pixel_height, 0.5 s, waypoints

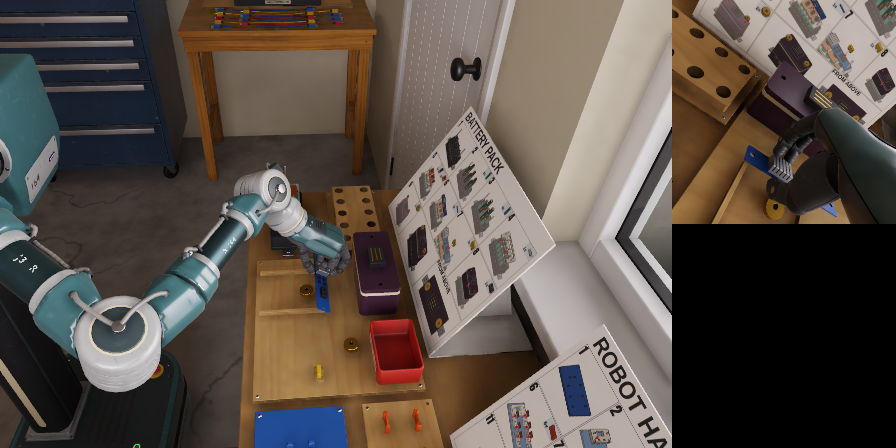R -11 711 695, -2 100 0, 100 2 9, 24, tips 15 27 124, 24 66 125, 6 66 125, -10 42 56, -22 42 51. Camera 758, 2 65 76, 100 -2 0

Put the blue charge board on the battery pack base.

R307218138501500478485t501510498i500495498m500495499r500501500l500500500
